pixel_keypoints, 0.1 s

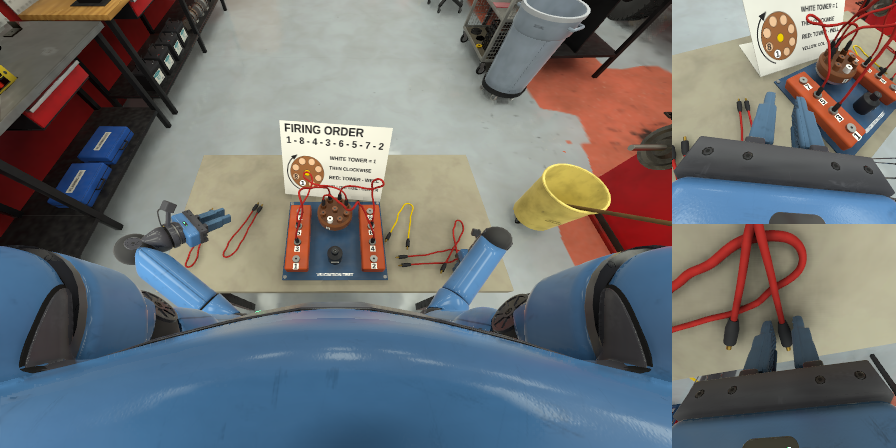R 461 174 830, -1 58 82, 100 5 -2, 23. L -349 -25 695, 61 -38 69, 73 61 -31, 23. Base. Head 0 63. Camera 832, 0 -45 -89

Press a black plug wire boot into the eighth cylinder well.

R639546502620568501625569502 L346510500 B500500500
